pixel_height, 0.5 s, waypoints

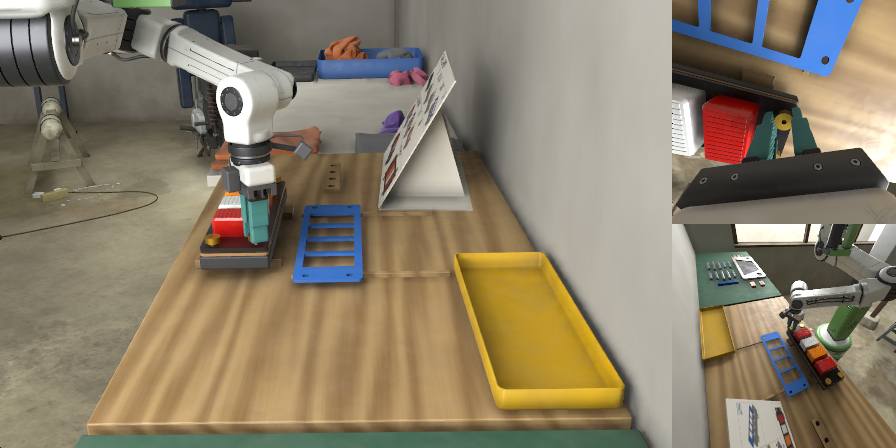R -145 456 1211, 0 100 0, 42 0 -91, 24. Base. Camera 533, -1 35 94, 100 3 0

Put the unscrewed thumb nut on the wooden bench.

R255231076499361500476 B500500500
